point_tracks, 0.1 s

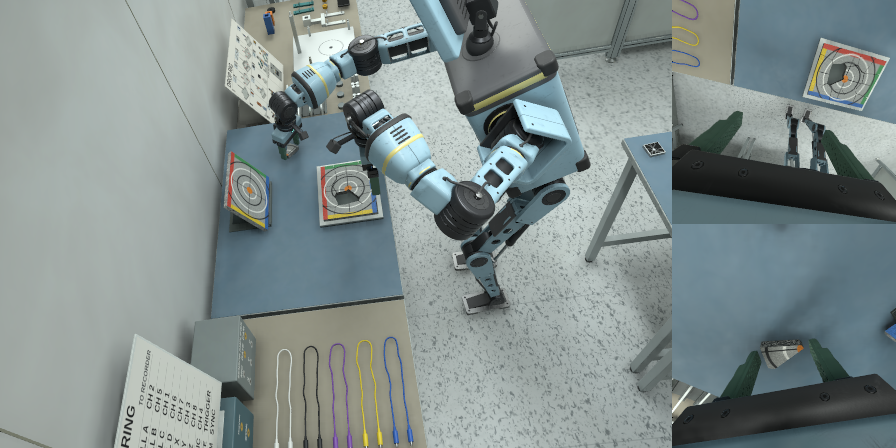R -160 -262 1799, 3 52 85, -51 74 -43, 68. L 93 -130 1301, 16 57 80, -7 -81 59, 110. Base. Camera 2158, -15 -57 -80
0: (285.3, 124.2, 1.697)
1: (296.0, 139.4, 1.818)
2: (282.2, 156.4, 1.780)
10: (367.0, 137.7, 1.205)
11: (369.2, 152.6, 1.340)
12: (375.1, 191.2, 1.263)
base: (0.000, 0.000, 0.000)

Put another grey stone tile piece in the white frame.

0: (285.3, 124.2, 1.696)
1: (292.9, 143.2, 1.809)
2: (285.4, 152.4, 1.789)
10: (367.0, 137.7, 1.205)
11: (369.2, 152.7, 1.340)
12: (375.1, 191.2, 1.263)
